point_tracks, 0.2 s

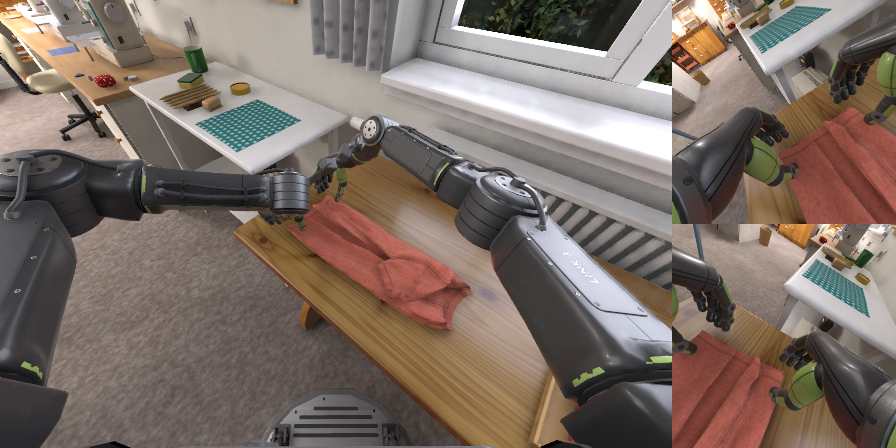R -20 -86 709, -13 78 61, -79 -45 41, 43, tips 15 18 124, 21 76 125, 4 76 125, -13 76 122, -28 77 110. L -105 -9 641, 17 53 83, 69 54 -49, 42, tips 15 -18 124, 21 -75 125, 4 -76 125, -12 -75 122, -28 -78 109. Base. Head 0 49. Camera 514, 0 -66 -75
0: (333.1, 150.1, 0.636)
1: (336.8, 196.5, 0.696)
2: (319.0, 187.3, 0.722)
3: (0.015, 0.018, 0.124)
4: (0.021, 0.076, 0.125)
5: (0.004, 0.076, 0.125)
6: (-0.013, 0.076, 0.122)
7: (-0.028, 0.077, 0.110)
10: (275.4, 188.1, 0.541)
11: (300.6, 226.1, 0.626)
12: (285.4, 212.7, 0.656)
13: (0.015, -0.018, 0.124)
14: (0.021, -0.075, 0.125)
15: (0.004, -0.076, 0.125)
16: (-0.012, -0.075, 0.122)
17: (-0.028, -0.078, 0.109)
base: (0.000, 0.000, 0.000)
head: (-0.002, 0.851)

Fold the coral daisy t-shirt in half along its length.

0: (332.5, 152.5, 0.640)
1: (336.2, 198.3, 0.701)
2: (318.5, 189.1, 0.726)
7: (-0.027, 0.077, 0.110)
10: (275.7, 190.4, 0.546)
11: (300.7, 227.8, 0.630)
12: (285.6, 214.4, 0.660)
14: (0.021, -0.076, 0.125)
15: (0.004, -0.075, 0.125)
16: (-0.012, -0.076, 0.122)
17: (-0.028, -0.077, 0.109)
